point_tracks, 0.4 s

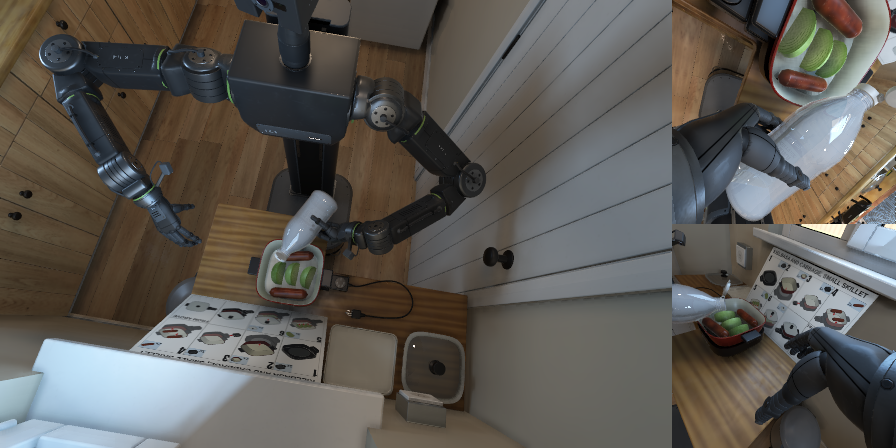R -375 -1 830, 35 17 92, 27 93 -27, 81, tips 13 -10 103, 18 89 104, 3 89 105, -10 90 102, -24 88 86. L -63 1 899, -88 -46 10, 11 -40 -91, 73, tips 13 2 106, 17 -84 106, 3 -83 105, -11 -83 102, -24 -79 90. Base. Camera 1007, 6 -30 -95
0: (152.9, 213.8, 0.719)
1: (190.2, 205.3, 0.843)
2: (195.8, 240.6, 0.816)
3: (0.013, -0.010, 0.103)
4: (0.018, 0.089, 0.104)
5: (0.003, 0.089, 0.105)
6: (-0.010, 0.090, 0.102)
7: (-0.024, 0.088, 0.086)
10: (350.2, 243.2, 0.886)
11: (313.8, 216.6, 0.856)
12: (312.4, 229.7, 0.941)
13: (0.013, 0.002, 0.106)
14: (0.017, -0.084, 0.106)
15: (0.003, -0.083, 0.105)
16: (-0.011, -0.083, 0.102)
17: (-0.024, -0.079, 0.090)
base: (0.000, 0.000, 0.000)

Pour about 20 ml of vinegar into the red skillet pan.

0: (152.9, 213.7, 0.719)
1: (190.2, 205.3, 0.843)
2: (195.8, 240.5, 0.816)
3: (0.013, -0.011, 0.103)
7: (-0.023, 0.087, 0.086)
10: (350.3, 243.3, 0.885)
11: (313.8, 217.8, 0.861)
12: (312.5, 228.6, 0.932)
13: (0.014, -0.029, 0.106)
14: (0.017, -0.066, 0.108)
15: (0.003, -0.071, 0.105)
16: (-0.010, -0.078, 0.103)
